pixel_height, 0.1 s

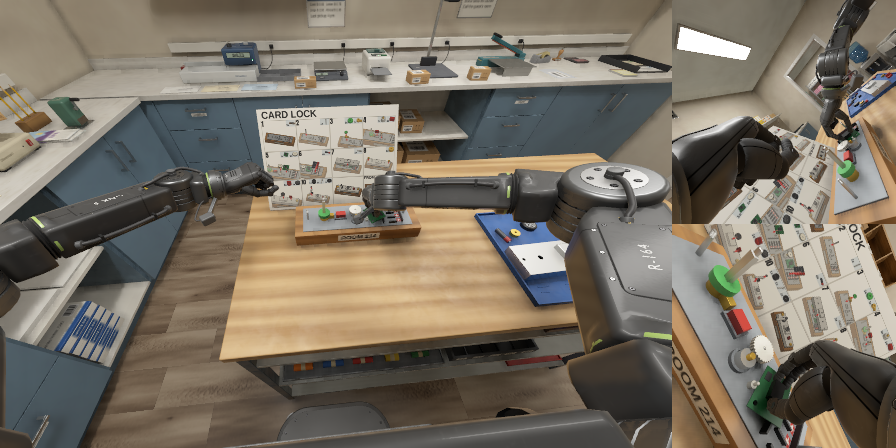R 110 474 477, 25 95 17, -34 -8 94, 18, tips 13 24 104, 21 54 105, 6 55 105, -8 34 49, -18 34 44. L -153 378 452, 59 73 34, -67 68 -30, 0, tips 29 -54 85, 17 -35 54, 4 -34 54, -8 -32 49, -19 -32 46. Base. Head -5 48. Camera 548, 0 75 67, 100 0 0

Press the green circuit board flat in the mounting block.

R373208079500500500485t502510497i499494498m500495498r499500499l500500500 L274189171t500499500i500500500m500500500r500500501l500501500 B500500500
